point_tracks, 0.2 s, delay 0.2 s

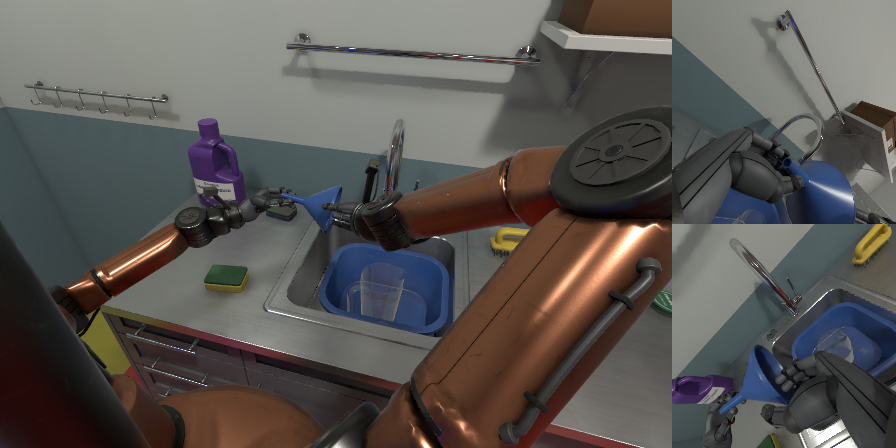R -6 -30 719, -80 -19 57, 53 21 82, 28, tips 13 19 104, 18 60 105, 3 60 105, -11 61 102. L -104 -58 795, 95 2 -31, -27 55 -79, 9, tips 12 -25 105, 17 -49 105, 3 -45 105, -11 -42 102. Camera 1567, 1 -81 -58
0: (383.5, 219.4, 0.650)
1: (325.2, 205.5, 0.699)
2: (338.1, 211.4, 0.739)
3: (0.013, 0.019, 0.104)
4: (0.018, 0.060, 0.105)
5: (0.003, 0.060, 0.105)
6: (-0.011, 0.061, 0.102)
10: (242.3, 197.3, 0.831)
11: (286.3, 200.3, 0.783)
12: (291.0, 194.0, 0.806)
13: (0.012, -0.025, 0.105)
14: (0.017, -0.049, 0.105)
15: (0.003, -0.045, 0.105)
16: (-0.011, -0.042, 0.102)

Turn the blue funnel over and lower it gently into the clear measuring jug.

0: (382.3, 214.8, 0.648)
1: (324.1, 201.1, 0.697)
2: (337.1, 207.2, 0.737)
3: (0.013, 0.018, 0.104)
10: (242.3, 197.3, 0.831)
11: (287.0, 199.3, 0.787)
12: (290.2, 194.9, 0.802)
13: (0.015, -0.039, 0.101)
14: (0.017, -0.037, 0.100)
15: (0.003, -0.044, 0.105)
